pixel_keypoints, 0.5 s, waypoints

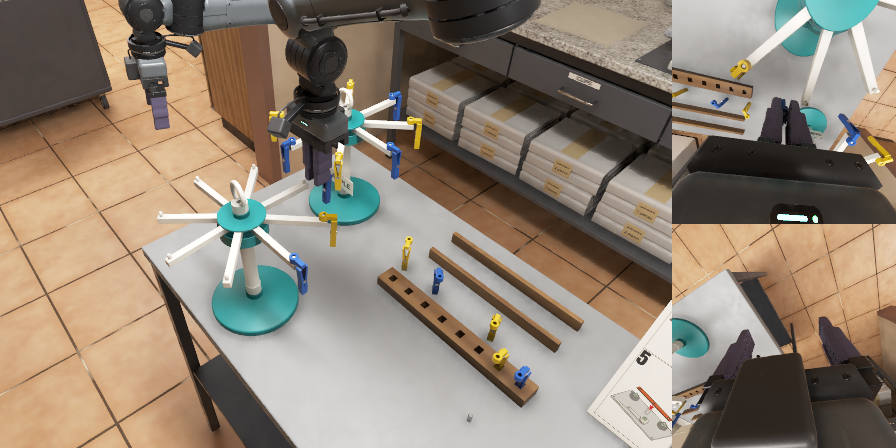R -369 -235 1094, -8 75 65, -39 -63 67, 94. L -31 -84 887, -2 75 66, -68 -49 54, 12. Base. Camera 1594, 0 -73 -68

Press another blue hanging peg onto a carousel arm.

R314246501328350501319310501 L463325525461414519469422527 B500500500
